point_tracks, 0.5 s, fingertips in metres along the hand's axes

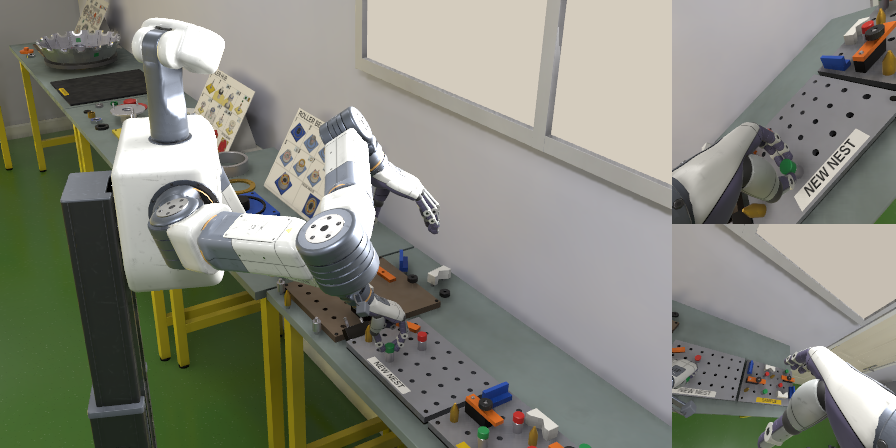R 119 2 1503, 1 90 45, 99 -8 14, 96, tips 15 -12 123, 21 106 124, 4 106 125, -13 107 122, -28 104 102. L 123 282 1865, 4 89 45, -96 15 -22, 15, tips 15 -32 124, 23 -63 125, 6 -62 125, -10 -43 56, -22 -42 51. Base. Camera 1126, -1 -90 -44
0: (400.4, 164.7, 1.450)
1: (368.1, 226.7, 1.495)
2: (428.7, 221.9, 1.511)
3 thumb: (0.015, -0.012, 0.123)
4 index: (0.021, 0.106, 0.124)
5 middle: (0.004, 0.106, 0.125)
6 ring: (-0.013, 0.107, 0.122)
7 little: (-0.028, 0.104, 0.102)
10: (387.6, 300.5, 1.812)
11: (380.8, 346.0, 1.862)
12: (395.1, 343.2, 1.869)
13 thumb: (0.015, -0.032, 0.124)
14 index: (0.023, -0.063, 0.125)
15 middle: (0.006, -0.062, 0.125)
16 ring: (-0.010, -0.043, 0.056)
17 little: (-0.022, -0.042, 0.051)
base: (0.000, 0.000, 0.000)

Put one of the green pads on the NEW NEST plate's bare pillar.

0: (400.5, 164.7, 1.450)
1: (368.1, 226.7, 1.495)
2: (428.8, 222.0, 1.511)
10: (387.6, 300.5, 1.812)
11: (377.7, 346.5, 1.860)
12: (398.2, 342.6, 1.871)
13 thumb: (0.015, -0.024, 0.124)
14 index: (0.023, -0.070, 0.125)
15 middle: (0.006, -0.070, 0.125)
16 ring: (-0.010, -0.041, 0.058)
17 little: (-0.021, -0.040, 0.053)
